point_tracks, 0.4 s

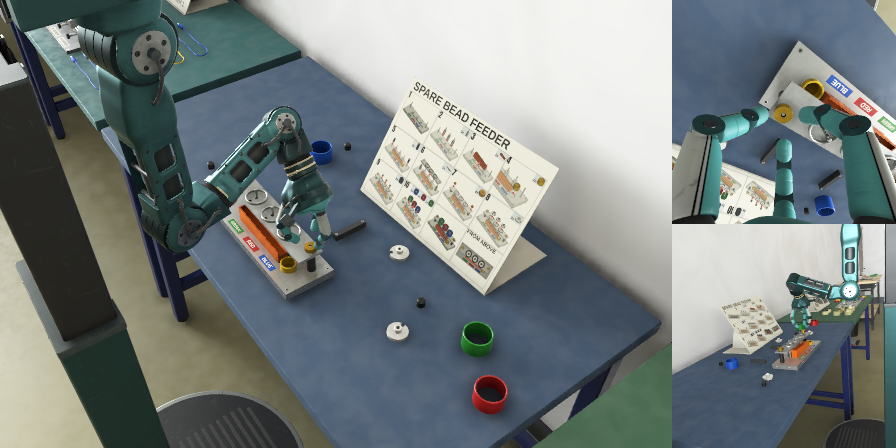R -54 23 1374, 1 73 69, -63 -53 57, 39, tips 0 -28 153, 24 14 152, -25 14 152. Base. Camera 1078, -1 -73 -69
0: (305.9, 189.2, 1.291)
1: (317.5, 242.2, 1.357)
2: (299.6, 226.5, 1.391)
3: (0.000, -0.028, 0.153)
4: (0.024, 0.014, 0.152)
5: (-0.025, 0.014, 0.152)
base: (0.000, 0.000, 0.000)

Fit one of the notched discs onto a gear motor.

0: (305.1, 179.0, 1.274)
1: (318.3, 232.4, 1.341)
2: (297.5, 218.1, 1.372)
4: (0.024, 0.014, 0.153)
5: (-0.025, 0.015, 0.152)
